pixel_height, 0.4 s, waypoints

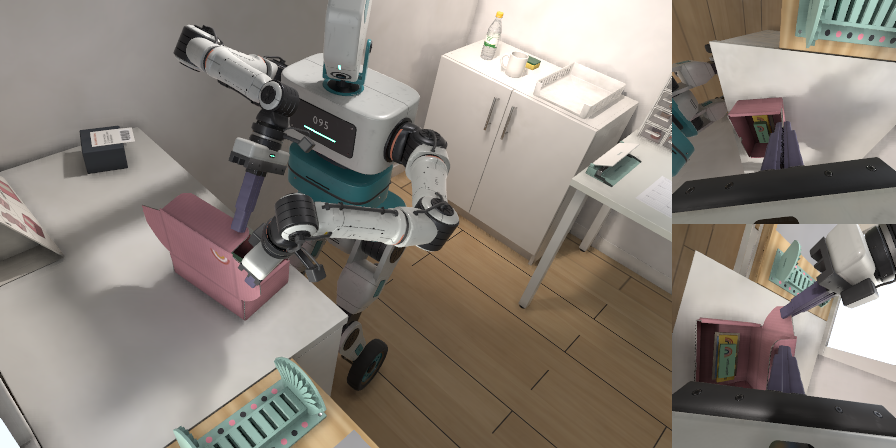R -121 726 782, -24 81 -53, -49 -57 -65, 0. L -83 790 700, -29 91 29, -55 9 -83, 2. Base. Camera 973, 7 67 74, 100 -10 0

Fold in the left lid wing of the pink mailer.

R203194294512496481500 L253278183501499501498 B500500500
